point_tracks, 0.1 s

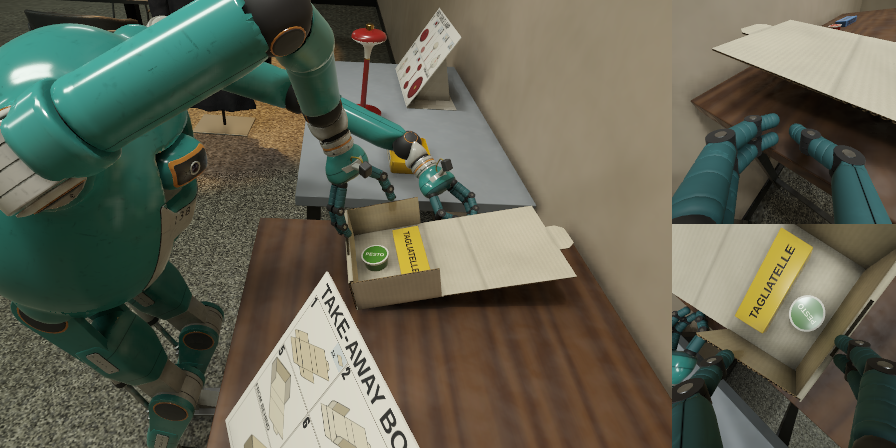R 63 -25 884, 38 79 49, -77 56 -31, 112, tips 0 -65 146, 12 63 147, -12 64 147. L 301 -10 1008, 53 79 -31, -84 44 -31, 10, tips 0 14 145, 12 -13 146, -12 -13 146. Base. Camera 637, 5 -78 -63
0: (344.0, 160.2, 0.826)
1: (389.3, 193.0, 0.905)
2: (341.3, 228.9, 0.864)
3: (0.000, -0.065, 0.146)
4: (0.012, 0.063, 0.147)
5: (-0.012, 0.064, 0.147)
10: (433.5, 179.3, 1.044)
11: (459.4, 221.4, 1.003)
12: (469.1, 215.8, 1.012)
13: (0.000, 0.014, 0.145)
14: (0.012, -0.013, 0.146)
15: (-0.012, -0.013, 0.146)
base: (0.000, 0.000, 0.000)

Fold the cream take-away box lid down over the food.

0: (343.6, 164.9, 0.828)
1: (389.7, 195.6, 0.908)
2: (341.5, 232.8, 0.870)
4: (0.012, 0.067, 0.147)
10: (434.5, 181.0, 1.038)
11: (460.4, 223.6, 0.997)
12: (470.4, 217.8, 1.006)
15: (-0.012, -0.014, 0.146)
